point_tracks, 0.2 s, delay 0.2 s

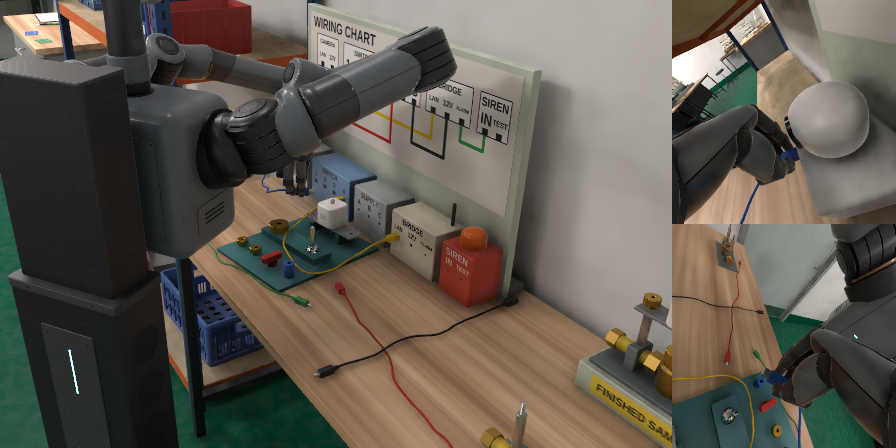R -74 -75 1389, -1 90 45, -21 43 -88, 10, tips 16 32 124, 25 58 125, 6 59 124, -14 43 56. L -145 -166 1836, 3 86 51, 63 38 -68, 9, tips 16 -33 123, 24 -58 125, 6 -59 124, -14 -43 56. Base. Camera 747, 2 -89 -45
0: (297.6, 129.0, 1.335)
1: (300.3, 183.1, 1.402)
2: (296.5, 188.9, 1.375)
3: (0.016, 0.032, 0.124)
4: (0.025, 0.058, 0.125)
5: (0.006, 0.059, 0.124)
6: (-0.014, 0.043, 0.056)
10: (277.2, 118.4, 1.774)
11: (283.9, 162.3, 1.826)
12: (277.5, 158.8, 1.846)
13: (0.016, -0.033, 0.123)
14: (0.024, -0.058, 0.125)
15: (0.006, -0.059, 0.124)
16: (-0.014, -0.043, 0.056)
base: (0.000, 0.000, 0.000)

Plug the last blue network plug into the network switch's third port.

0: (298.4, 129.1, 1.337)
1: (300.3, 184.1, 1.399)
2: (297.8, 187.9, 1.381)
3: (0.019, 0.051, 0.118)
4: (0.024, 0.048, 0.121)
5: (0.006, 0.052, 0.121)
6: (-0.013, 0.042, 0.057)
10: (272.3, 117.3, 1.767)
11: (278.3, 160.8, 1.822)
12: (274.0, 158.4, 1.835)
13: (0.021, -0.053, 0.116)
14: (0.023, -0.042, 0.119)
15: (0.006, -0.051, 0.121)
16: (-0.013, -0.043, 0.056)
base: (0.000, 0.000, -0.003)
